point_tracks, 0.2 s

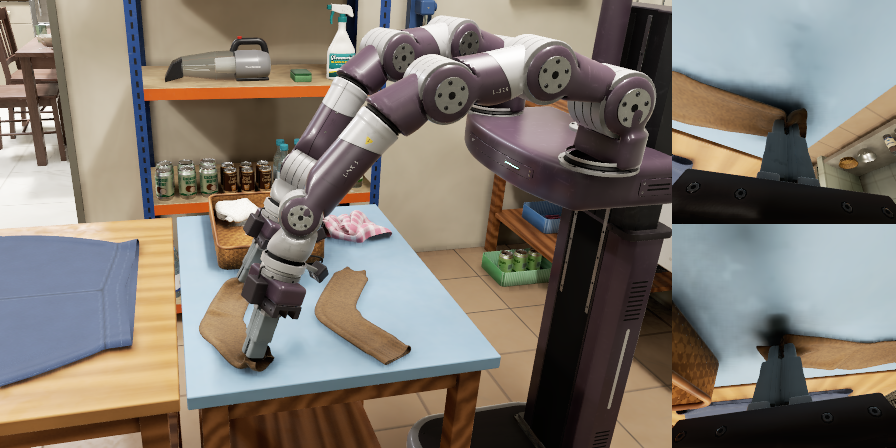R -168 97 1190, -47 86 17, 38 38 -84, 4. L -126 192 977, -33 93 17, 57 34 -75, 3. Base. Camera 1398, 3 -92 -40
0: (274.9, 219.5, 1.169)
1: (244.3, 271.8, 1.200)
2: (247.6, 277.5, 1.180)
10: (277.8, 275.9, 0.956)
11: (257.3, 350.5, 0.968)
12: (250.2, 343.3, 0.986)
base: (0.000, 0.000, 0.000)

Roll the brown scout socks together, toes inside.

0: (284.6, 203.2, 1.161)
1: (256.0, 256.8, 1.196)
2: (259.9, 262.8, 1.174)
10: (289.6, 258.0, 0.947)
11: (271.3, 334.0, 0.960)
12: (263.0, 326.1, 0.980)
